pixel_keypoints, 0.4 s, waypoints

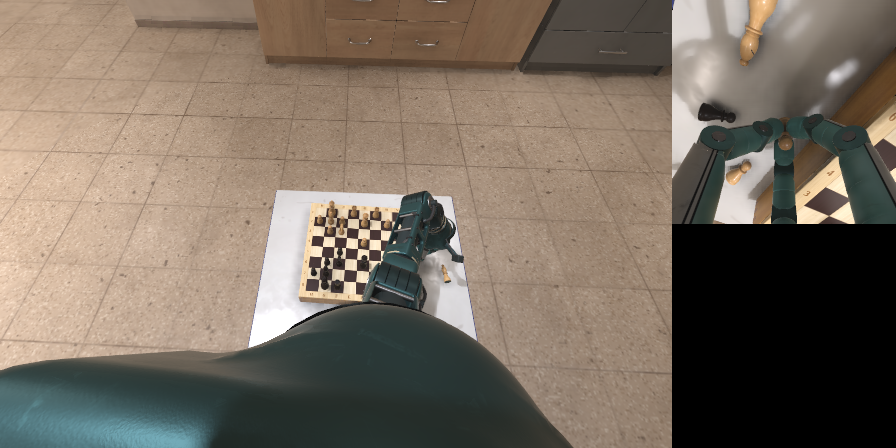R 261 80 919, 0 51 86, -100 -2 1, 5, tips 0 -10 152, 10 6 152, -10 6 152. Camera 1264, 0 -52 -86

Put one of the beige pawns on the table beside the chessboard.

R596514515588543513582542514t500507496i490494494m511494494
